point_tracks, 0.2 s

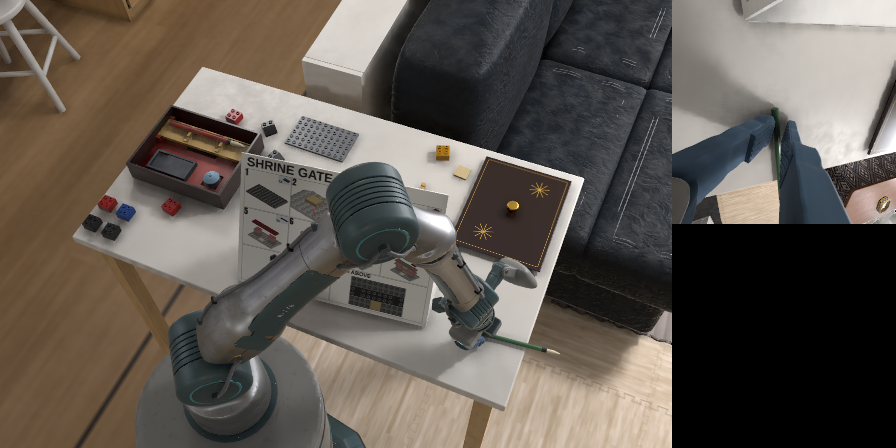R 296 212 1482, 27 32 91, 57 -81 12, 14. Base. Camera 1376, -7 -56 -82
0: (475.6, 315.0, 1.373)
1: (476.6, 334.3, 1.480)
2: (485.6, 320.5, 1.484)
base: (0.000, 0.000, 0.000)

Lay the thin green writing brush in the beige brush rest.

0: (476.0, 314.1, 1.373)
1: (477.0, 333.4, 1.480)
2: (485.9, 319.6, 1.484)
